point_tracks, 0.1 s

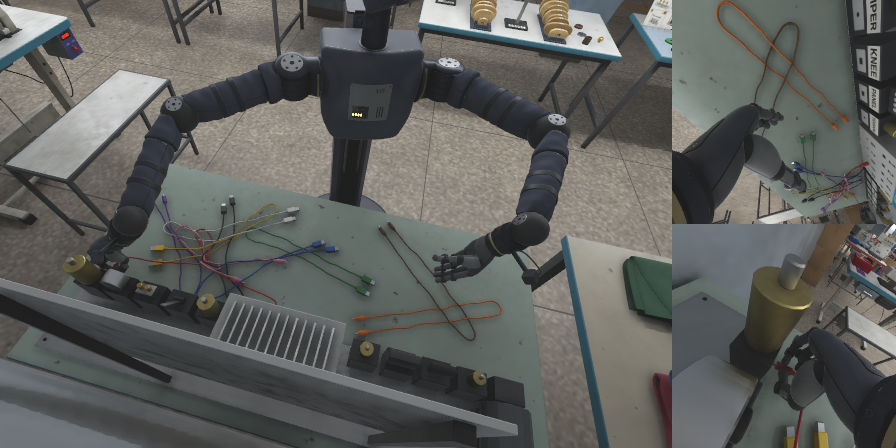R -612 128 885, -10 74 66, -98 -18 6, 1, tips 18 35 106, 19 56 108, 6 45 63, -10 43 56, -22 42 51. L 258 112 803, -96 17 24, -29 -55 -79, 96, tips 15 12 123, 21 -106 124, 4 -106 125, -13 -107 122, -28 -104 102. Base. Camera 862, 5 -57 -82
0: (96.7, 238.3, 0.806)
1: (117.6, 269.8, 0.885)
2: (110.5, 268.3, 0.886)
3: (0.018, 0.035, 0.106)
4: (0.019, 0.056, 0.108)
5: (0.006, 0.045, 0.063)
6: (-0.010, 0.043, 0.056)
7: (-0.022, 0.042, 0.051)
10: (488.7, 261.0, 0.774)
11: (436.5, 257.0, 0.758)
12: (438.4, 277.1, 0.849)
13: (0.015, 0.012, 0.123)
14: (0.021, -0.106, 0.124)
15: (0.004, -0.106, 0.125)
16: (-0.013, -0.107, 0.122)
17: (-0.028, -0.104, 0.102)
base: (0.000, 0.000, 0.000)

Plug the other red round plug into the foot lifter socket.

0: (96.1, 238.4, 0.805)
1: (117.0, 269.9, 0.884)
2: (110.0, 268.5, 0.885)
3: (0.017, 0.042, 0.102)
4: (0.020, 0.048, 0.103)
6: (-0.010, 0.044, 0.055)
10: (488.7, 260.8, 0.774)
11: (436.6, 256.8, 0.758)
12: (438.4, 277.0, 0.849)
